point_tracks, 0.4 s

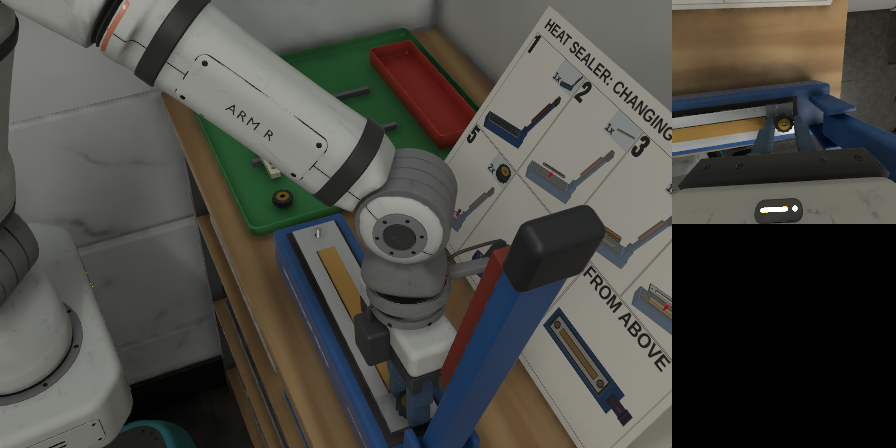R 69 163 726, 7 79 61, 36 55 -75, 27. Base. Camera 717, -1 -71 -70
0: (407.4, 303.5, 0.653)
1: (398.0, 378.5, 0.744)
2: (419.5, 414.8, 0.708)
base: (0.000, 0.000, 0.000)

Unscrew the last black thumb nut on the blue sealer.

0: (407.8, 301.5, 0.654)
1: (386.4, 392.8, 0.730)
2: (431.2, 398.2, 0.722)
